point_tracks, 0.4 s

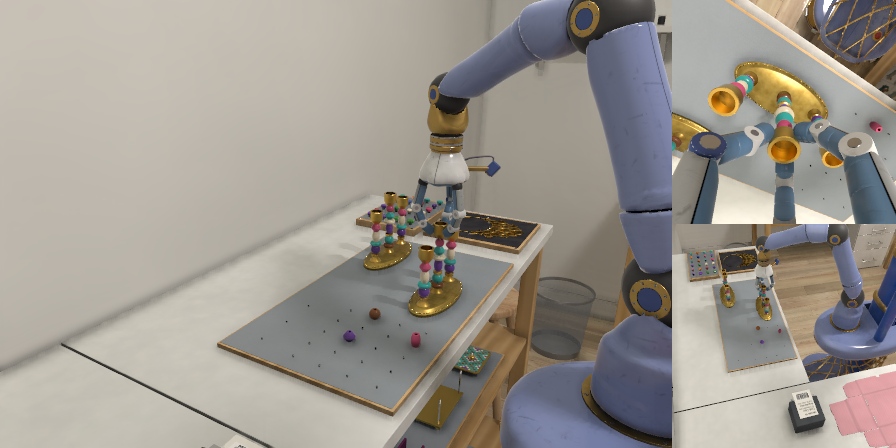R 202 5 1041, 0 94 33, -53 28 -80, 22, tips 0 -19 146, 17 9 146, -17 10 147. Base. Camera 1330, 0 -94 -33
0: (443.8, 164.8, 1.001)
1: (443.9, 222.8, 1.057)
2: (435.7, 229.0, 1.024)
3: (0.000, -0.019, 0.146)
4: (0.017, 0.009, 0.146)
5: (-0.017, 0.010, 0.147)
base: (0.000, 0.000, 0.000)

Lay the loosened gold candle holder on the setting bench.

0: (443.8, 163.5, 1.000)
1: (439.1, 222.2, 1.053)
2: (440.5, 227.0, 1.027)
3: (0.000, -0.007, 0.141)
4: (0.004, 0.002, 0.140)
5: (-0.003, 0.001, 0.140)
